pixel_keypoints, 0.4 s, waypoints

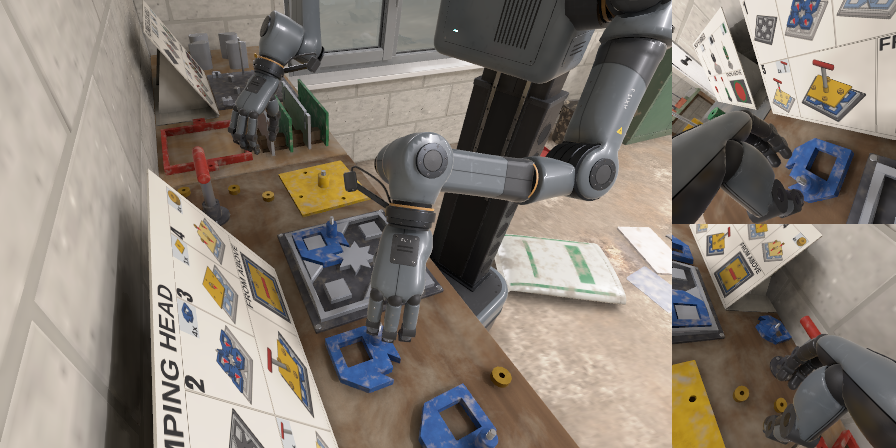R -163 -184 823, -2 75 66, -55 55 -63, 44, tips 17 17 123, 26 77 124, 6 77 124, -15 77 121. L 68 128 539, -2 75 66, 19 -65 74, 38, tips 17 -19 123, 26 -74 125, 6 -74 125, -15 -75 121. Camera 1324, 2 -75 -66

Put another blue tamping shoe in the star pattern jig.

R420295500437366502416385497t500500500i500500500m500500500r500500500 L553561533545619524541664533t500495499i500503499m500502499r500501500
